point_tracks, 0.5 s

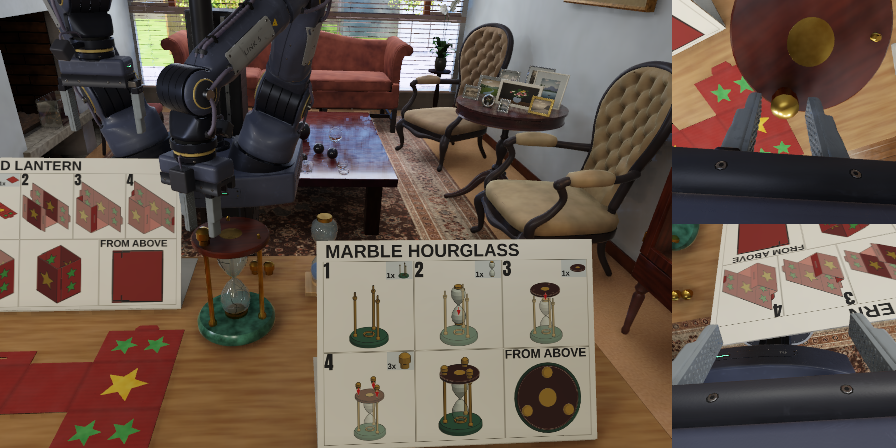R -421 -183 895, -4 89 46, -100 -4 0, 110. L -222 3 807, -3 89 46, 91 22 -36, 38. Base. Camera 615, 3 -89 -46
0: (94.4, 56.0, 0.839)
1: (142.3, 125.3, 0.895)
2: (71.9, 122.5, 0.895)
10: (194.5, 156.3, 0.752)
11: (216.0, 228.6, 0.797)
12: (188.0, 220.9, 0.818)
base: (0.000, 0.000, 0.000)

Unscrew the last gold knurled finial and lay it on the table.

0: (94.5, 55.9, 0.840)
1: (142.3, 125.2, 0.895)
2: (72.0, 122.4, 0.895)
10: (196.1, 169.5, 0.760)
11: (217.6, 240.0, 0.806)
12: (189.2, 232.6, 0.825)
